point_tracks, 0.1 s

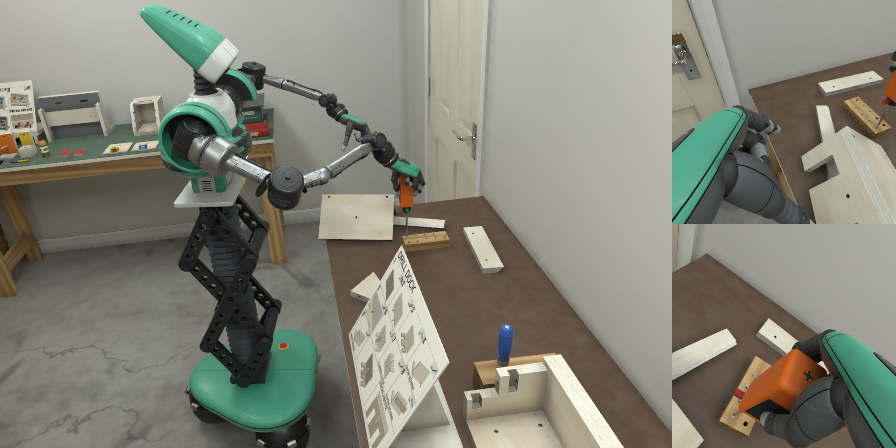R 231 -105 1766, 8 84 54, 99 -13 6, 36, tips 17 18 124, 23 70 125, 6 69 125, -10 43 56, -22 42 51. L 87 -287 2035, 7 99 -11, -100 8 4, 71, tips 15 12 123, 16 -105 124, 6 -43 74, -10 -40 66, -21 -39 59. Base. Camera 971, -8 -88 -48
0: (406.1, 157.1, 1.702)
1: (398.0, 191.7, 1.764)
2: (414.9, 189.5, 1.767)
3: (0.017, 0.018, 0.124)
4: (0.023, 0.070, 0.125)
5: (0.006, 0.069, 0.125)
6: (-0.010, 0.043, 0.056)
7: (-0.022, 0.042, 0.051)
10: (355.7, 114.9, 2.048)
11: (346.0, 147.1, 2.037)
12: (370.5, 145.1, 2.033)
13: (0.015, 0.012, 0.123)
14: (0.016, -0.105, 0.124)
15: (0.006, -0.043, 0.074)
16: (-0.010, -0.040, 0.066)
17: (-0.021, -0.039, 0.059)
base: (0.000, 0.000, 0.000)

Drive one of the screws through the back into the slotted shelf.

0: (406.0, 156.7, 1.701)
1: (400.1, 191.1, 1.764)
2: (412.5, 189.5, 1.766)
3: (0.020, 0.056, 0.112)
4: (0.022, 0.051, 0.119)
5: (0.005, 0.052, 0.118)
6: (-0.011, 0.042, 0.056)
10: (355.6, 114.9, 2.048)
11: (345.9, 147.1, 2.036)
12: (370.3, 145.0, 2.033)
13: (0.015, 0.012, 0.124)
14: (0.016, -0.106, 0.124)
16: (-0.010, -0.041, 0.065)
